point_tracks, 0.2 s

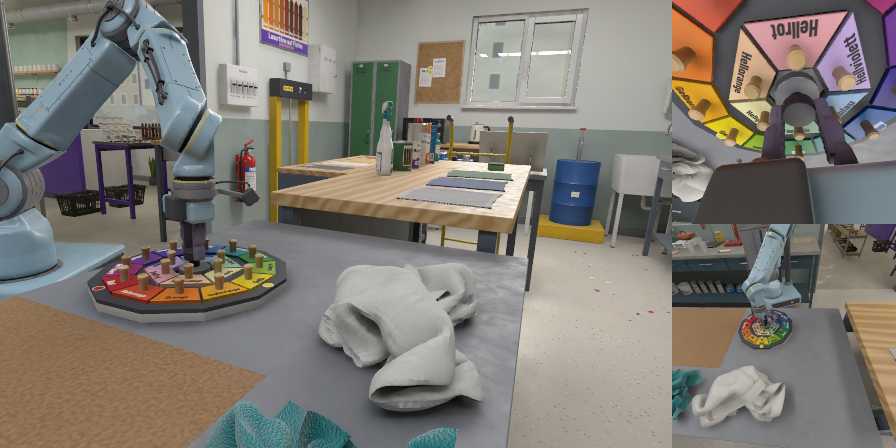R -226 45 701, -3 97 23, -70 -18 69, 29. Base. Camera 268, 3 -97 -23
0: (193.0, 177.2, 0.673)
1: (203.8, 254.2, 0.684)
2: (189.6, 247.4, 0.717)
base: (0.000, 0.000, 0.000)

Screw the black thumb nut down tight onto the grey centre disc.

0: (191.1, 178.2, 0.672)
1: (198.8, 255.4, 0.682)
2: (190.6, 248.5, 0.717)
